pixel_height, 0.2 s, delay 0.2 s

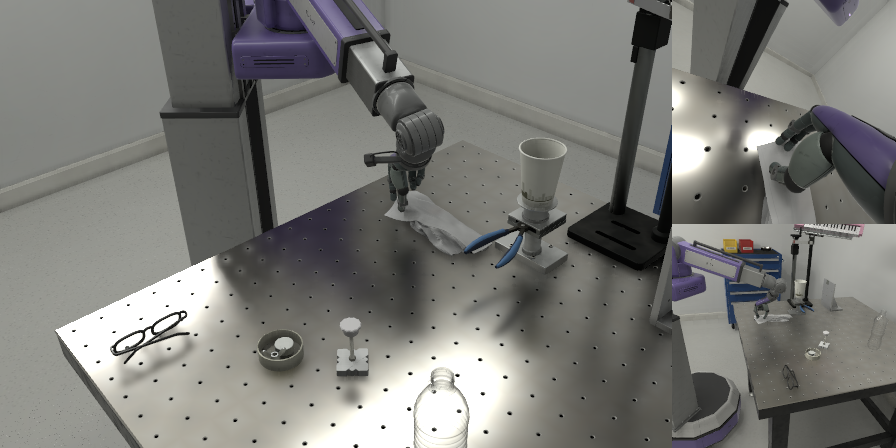R 85 768 1247, -1 100 0, -11 0 99, 25, tips 15 27 122, 24 68 123, 6 68 123, -9 31 78, -19 32 71. Camera 805, -3 55 84, 100 5 0

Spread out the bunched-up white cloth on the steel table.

R399200034500500500499t500500500i500499500m500499500r500500500l500500500
